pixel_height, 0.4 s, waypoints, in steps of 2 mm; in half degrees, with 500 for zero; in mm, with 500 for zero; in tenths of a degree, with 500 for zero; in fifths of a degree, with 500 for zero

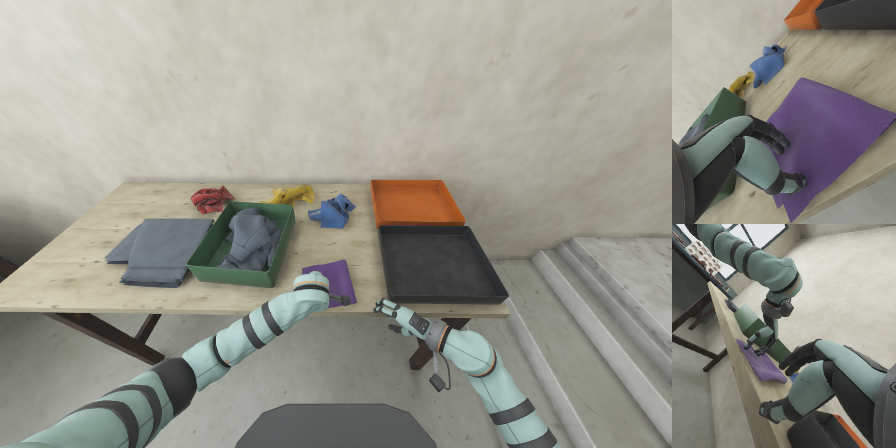R 125 577 243, -47 79 39, -60 -62 51, 48, tips 12 9 104, 18 70 105, 3 70 105. L -54 613 333, 0 100 0, 14 0 -99, 39, tips 13 -14 104, 18 -66 105, 3 -65 105. Base. Head 0 40. Camera 1428, 0 70 71, 100 0 0

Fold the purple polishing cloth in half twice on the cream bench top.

R384317426500500500501t500499500i500500500 L317293406500500500501t500500500i500500500m500499501 B500500500
